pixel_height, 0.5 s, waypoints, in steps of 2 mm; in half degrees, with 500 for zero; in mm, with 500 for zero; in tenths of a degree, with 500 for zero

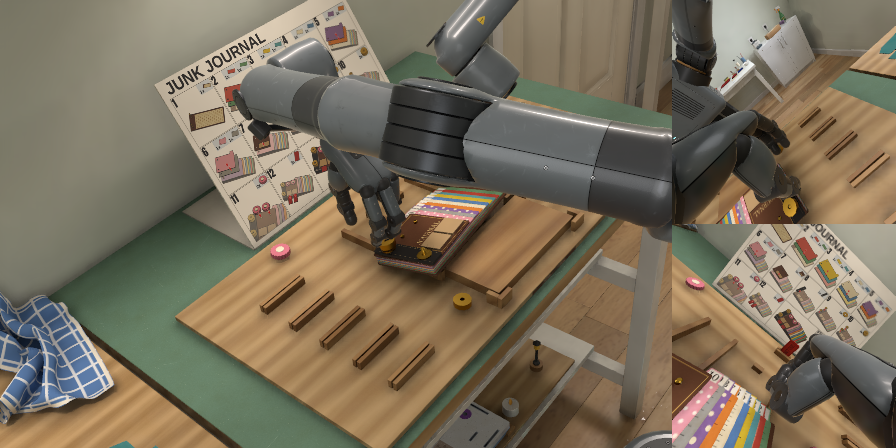R 41 725 1061, -5 100 5, -77 -7 63, 0, tips 35 45 86, 23 36 119, 6 43 75, -13 40 67. L -51 648 832, 0 100 0, -65 0 76, 44, tips 17 -16 123, 26 -77 125, 6 -77 125, -13 -40 67. Base. Camera 1581, -9 61 79, 99 14 0

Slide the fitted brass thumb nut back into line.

R422168428t490499497i501508504m500500500r500500501 L372213464497434498501t500500501i500501499m500500500r500500500 B500500500
